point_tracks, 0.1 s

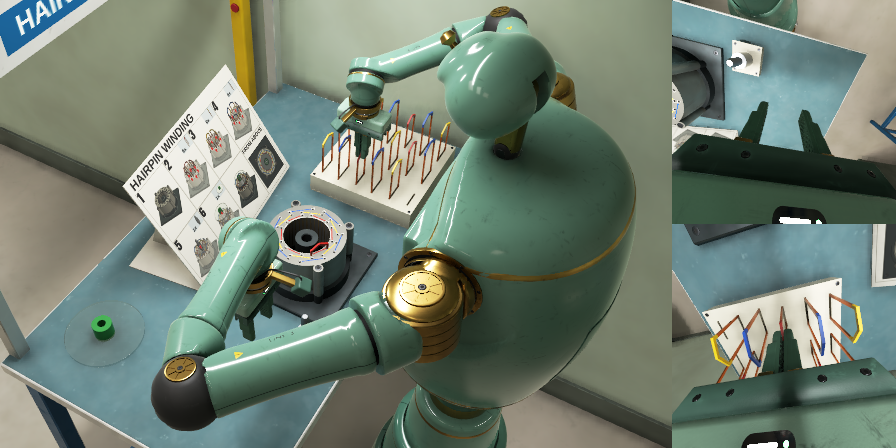R 59 -163 1756, -2 66 75, -88 -37 31, 2. L -135 169 1341, -1 67 74, -49 65 -59, 44. Base. Camera 1334, 2 -67 -74
0: (363.6, 109.5, 1.666)
1: (365.5, 152.3, 1.752)
2: (356.6, 148.9, 1.759)
10: (251.8, 278.2, 1.251)
11: (246.4, 334.7, 1.322)
12: (266.7, 308.0, 1.359)
base: (0.000, 0.000, 0.000)

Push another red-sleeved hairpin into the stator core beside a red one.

0: (363.6, 105.6, 1.658)
1: (365.1, 148.6, 1.745)
2: (357.0, 145.5, 1.751)
